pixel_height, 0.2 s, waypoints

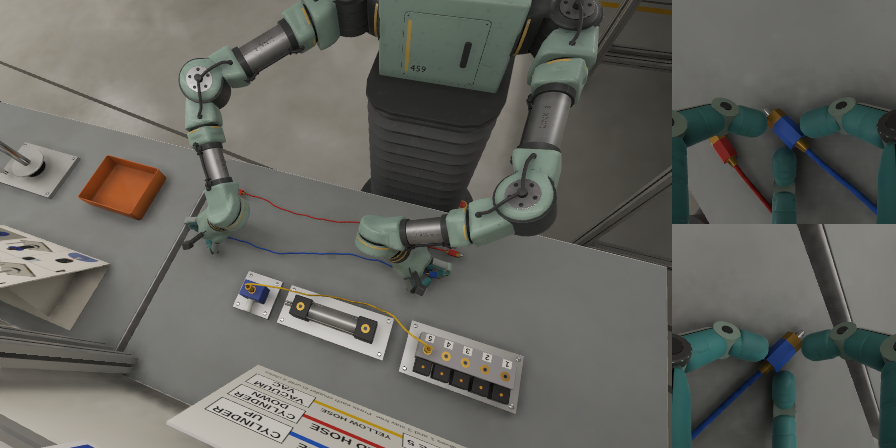R -465 872 394, -60 79 13, -20 -31 93, 26, tips 0 -21 133, 19 11 133, -18 11 133. L 148 873 252, 59 79 -14, -58 30 -75, 27, tips 0 21 132, 19 -11 132, -18 -10 133. Base. Camera 883, -10 90 42, 99 11 0

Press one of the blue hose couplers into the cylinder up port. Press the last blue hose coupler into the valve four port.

R207233007500500500492t500504500i495497500m505497500 L433274007500500500494t500497500i496502500m505502500 B500500500
